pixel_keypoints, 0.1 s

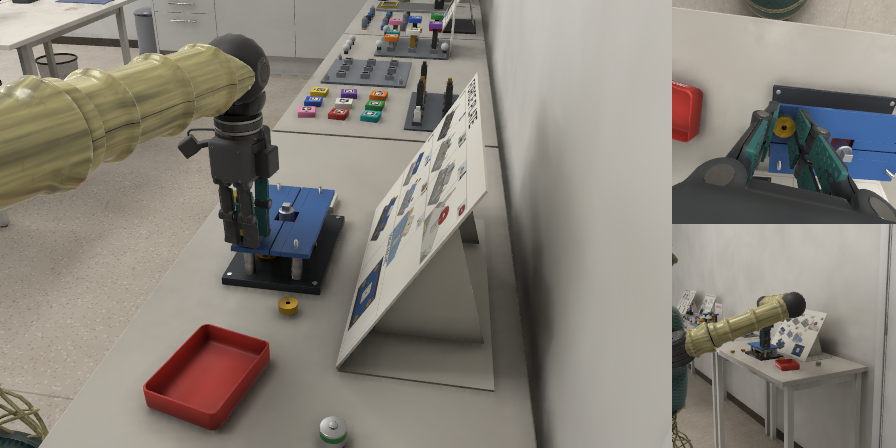R -128 5 887, 0 86 50, 36 -47 81, 23. Base. Camera 1358, 1 -87 -50

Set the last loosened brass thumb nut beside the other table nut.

R405388499410513501411493498 B500500500
